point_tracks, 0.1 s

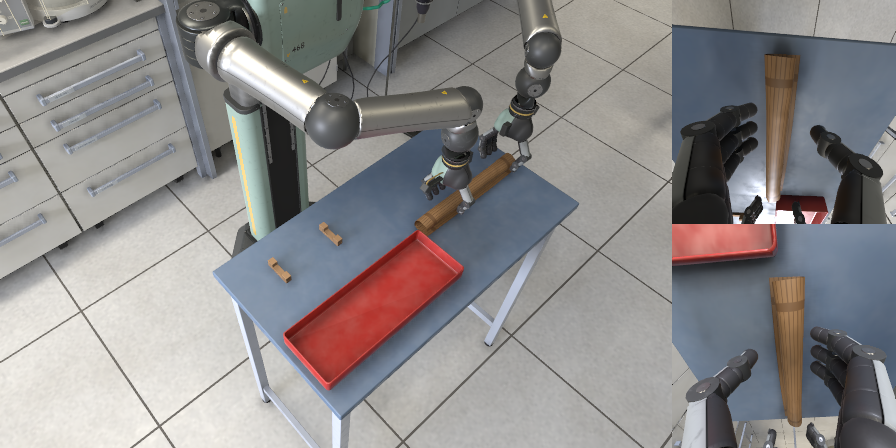R 275 -61 1349, 7 55 83, -66 -60 45, 61, tips 0 -40 145, 23 38 147, 0 39 147, -23 39 147. L 430 -171 1431, -8 66 75, 66 60 -46, 61, tips 0 40 145, 23 -39 147, 0 -39 146, -23 -39 146. Base. Camera 1112, 0 -60 -80
0: (452.8, 166.9, 1.250)
1: (460.2, 207.7, 1.331)
2: (435.1, 188.5, 1.368)
3: (0.000, -0.040, 0.145)
4: (0.023, 0.038, 0.147)
5: (0.000, 0.039, 0.147)
6: (-0.023, 0.039, 0.147)
10: (515.8, 120.1, 1.341)
11: (513.4, 165.6, 1.413)
12: (488.5, 148.5, 1.450)
13: (0.000, 0.040, 0.145)
14: (0.023, -0.039, 0.147)
15: (0.000, -0.039, 0.146)
16: (-0.023, -0.039, 0.146)
base: (0.000, 0.000, 0.000)

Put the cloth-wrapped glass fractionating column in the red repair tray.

0: (451.8, 167.5, 1.254)
1: (458.4, 207.6, 1.337)
2: (434.9, 189.6, 1.371)
3: (0.000, -0.035, 0.144)
4: (0.023, 0.036, 0.146)
5: (0.000, 0.037, 0.146)
6: (-0.023, 0.037, 0.146)
10: (514.6, 120.9, 1.345)
11: (511.4, 165.6, 1.418)
12: (488.2, 149.7, 1.453)
13: (0.000, 0.035, 0.145)
14: (0.023, -0.036, 0.147)
15: (0.000, -0.037, 0.146)
16: (-0.023, -0.037, 0.146)
